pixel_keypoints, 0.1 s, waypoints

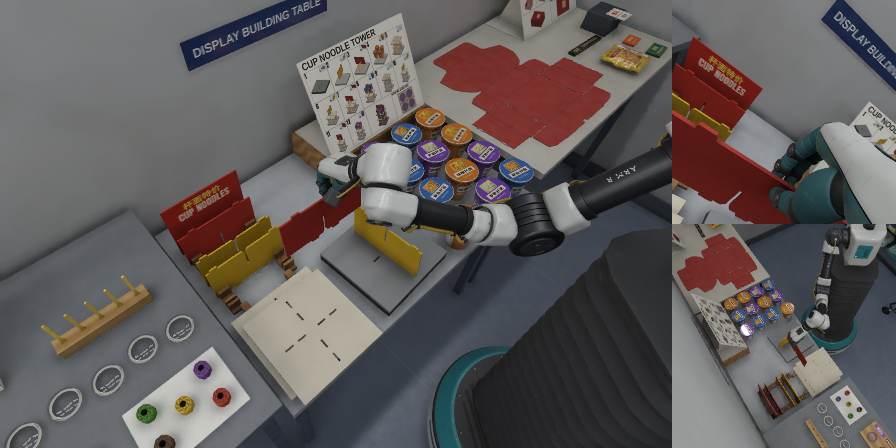R -9 -61 867, -9 51 86, -64 -69 34, 0, tips 15 40 124, 24 54 125, 6 54 125, -10 42 56, -22 42 51. Base. Camera 975, 0 -60 -80

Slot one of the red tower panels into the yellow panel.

R501402500t502515494i498493497m499493496r500499501l500500500 B409463523
